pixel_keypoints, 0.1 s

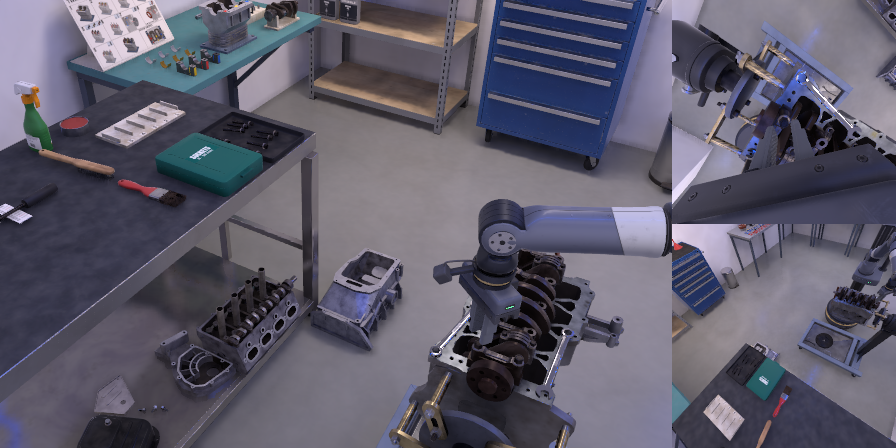R 251 185 1142, -1 80 60, -38 -56 74, 22. Base. Camera 1864, 2 -80 -60

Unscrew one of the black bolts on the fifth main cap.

R652584503 B500500500
